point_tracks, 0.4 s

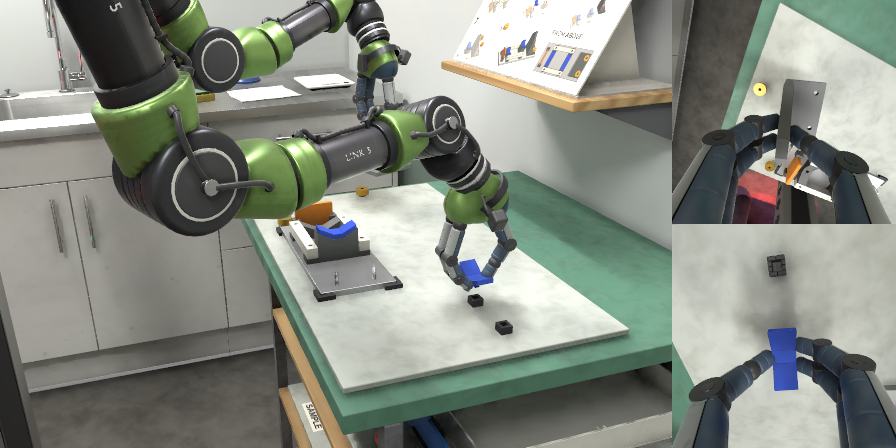R 199 71 962, 7 91 40, -96 17 -22, 18, tips 0 -18 144, 12 18 146, -12 17 147. L 78 -198 1306, 0 91 41, 60 33 -73, 4, tips 0 11 145, 12 -10 146, -12 -10 147. Base. Camera 487, -3 -93 -37
0: (475.7, 194.7, 0.913)
1: (487.0, 270.6, 0.966)
2: (462.5, 275.7, 0.957)
3: (0.000, -0.018, 0.144)
4: (0.012, 0.018, 0.146)
5: (-0.012, 0.017, 0.147)
10: (376.6, 57.5, 1.256)
11: (379.2, 121.8, 1.297)
12: (371.2, 119.1, 1.315)
13: (0.000, 0.011, 0.145)
14: (0.012, -0.010, 0.146)
15: (-0.012, -0.010, 0.147)
base: (0.000, 0.000, 0.000)

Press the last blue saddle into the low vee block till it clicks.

0: (461.5, 164.0, 0.942)
1: (455.0, 221.4, 1.033)
2: (439.7, 219.9, 1.033)
3: (0.000, 0.002, 0.136)
4: (0.012, 0.001, 0.140)
5: (-0.012, -0.001, 0.140)
10: (376.6, 57.2, 1.256)
11: (378.5, 121.2, 1.298)
12: (371.8, 119.0, 1.313)
13: (0.000, -0.007, 0.137)
14: (0.012, 0.008, 0.137)
15: (-0.012, 0.007, 0.139)
